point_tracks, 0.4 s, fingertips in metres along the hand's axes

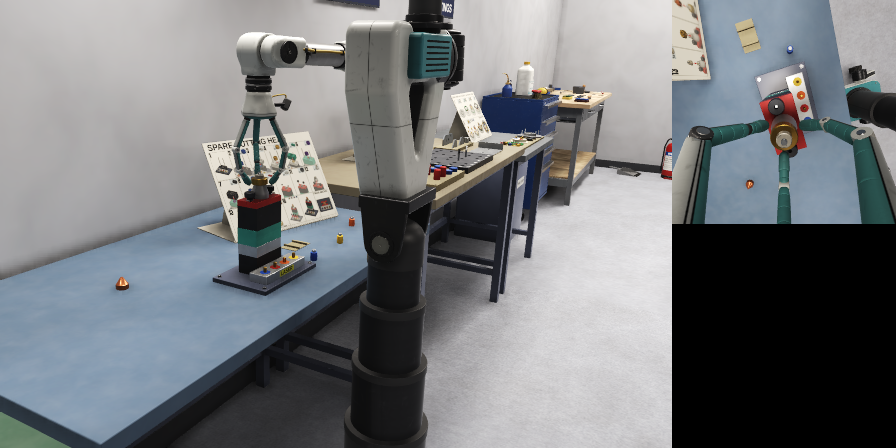R -181 -107 1403, -3 96 29, 24 29 -93, 48, tips 0 -30 200, 26 15 199, -26 15 199. Base. Camera 548, 3 -96 -29
0: (258.0, 126.8, 1.368)
1: (256.7, 174.7, 1.435)
2: (260.3, 180.9, 1.371)
3 thumb: (0.000, -0.030, 0.200)
4 index: (0.026, 0.015, 0.199)
5 middle: (-0.026, 0.015, 0.199)
base: (0.000, 0.000, 0.000)

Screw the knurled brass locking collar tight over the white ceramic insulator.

0: (257.9, 126.8, 1.367)
1: (247.2, 176.5, 1.412)
2: (269.8, 179.0, 1.393)
3 thumb: (0.000, -0.025, 0.200)
4 index: (0.022, 0.013, 0.200)
5 middle: (-0.023, 0.013, 0.200)
